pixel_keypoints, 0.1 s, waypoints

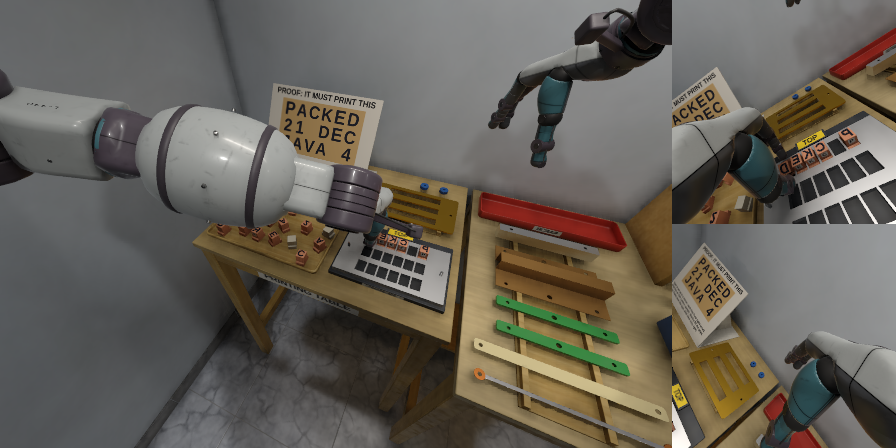R 343 -164 491, 0 70 72, -5 -72 70, 119, tips 21 -14 152, 30 130 154, 6 130 155. L 87 21 604, 5 61 79, -32 76 -57, 15, tips 21 -33 153, 23 -83 155, 8 -54 93. Base. Head -3 46. Camera 495, 0 -70 -72

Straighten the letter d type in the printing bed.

R717262500t500500500i500500500m500500500 L540457499535519503538504496t500497500i500505500m500500500 B500500500 E499500
